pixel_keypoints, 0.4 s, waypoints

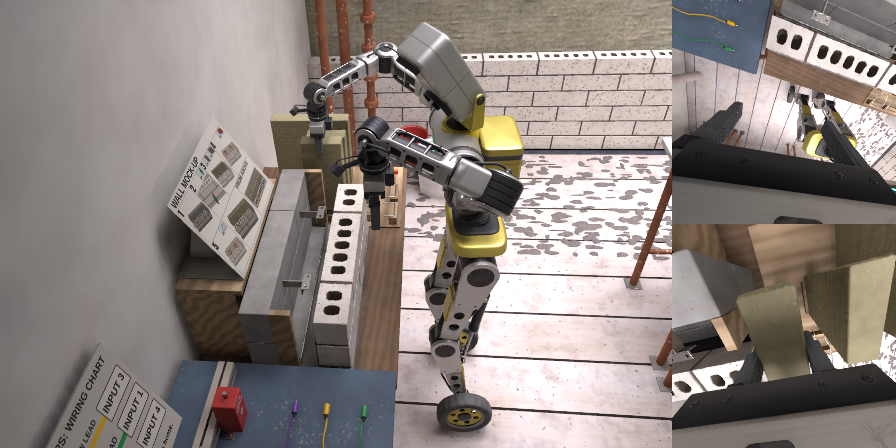R -50 -265 2043, 8 74 67, 12 -67 73, 50. L 94 -37 1405, 8 74 66, 3 -67 74, 110. Base. Camera 1470, -8 -74 -66

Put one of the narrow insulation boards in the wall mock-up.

R494277442496334445499320442 L536414500 B500500500
